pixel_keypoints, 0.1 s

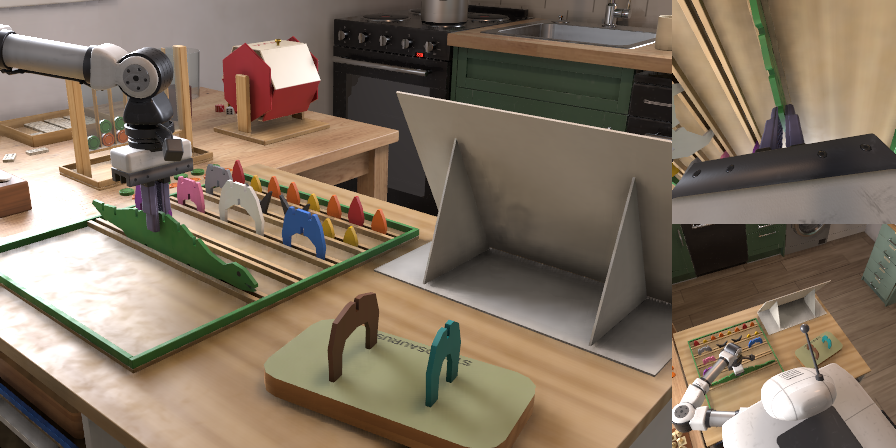R -269 -3 1148, 0 93 36, -68 26 -68, 6. Base. Camera 487, 0 -93 -37

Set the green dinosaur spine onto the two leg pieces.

R316381500328493498317498502 B500500500
